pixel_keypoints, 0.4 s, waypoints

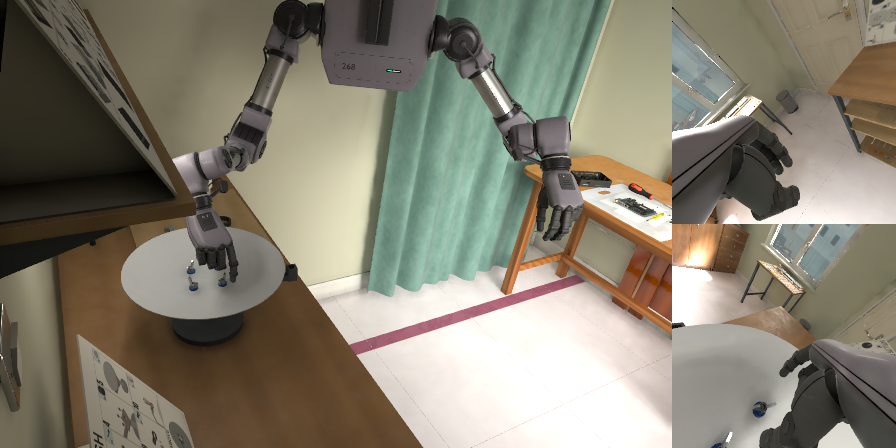R -260 99 1125, -8 87 49, 63 43 -65, 45, tips 15 7 124, 24 91 126, 5 44 74, -11 40 66, -27 38 59. L 478 16 1154, -9 86 50, -15 -51 85, 23, tips 15 -28 124, 22 -66 125, 5 -65 125, -11 -40 66, -27 -38 60. Base. Camera 857, 9 -86 -50

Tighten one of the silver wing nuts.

R382496502380557497389571510t500516500i498483500m500500500r500500499l500500499 L723438500701501502712517497t500500500i500500500m500500500r500500500l500500500
